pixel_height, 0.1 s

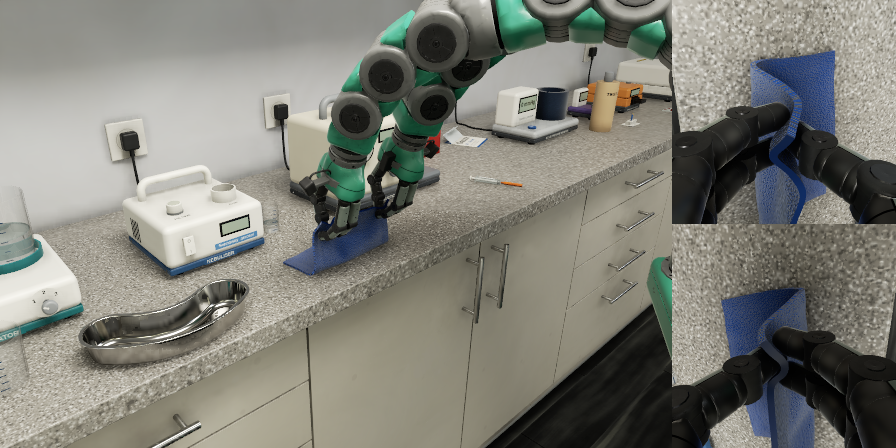R 79 383 926, -24 93 29, 60 38 -71, 0, tips 0 -10 146, 12 2 147, -12 3 147. L -24 383 840, -24 93 29, -60 -37 70, 0, tips 0 7 146, 12 -5 147, -12 -6 147. Camera 473, -1 41 91, 100 2 0

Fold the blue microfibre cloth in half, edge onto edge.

R380207088499498499501t500525486i500481490m500480489 L325228087498498499500t500475485i500520489m500519490
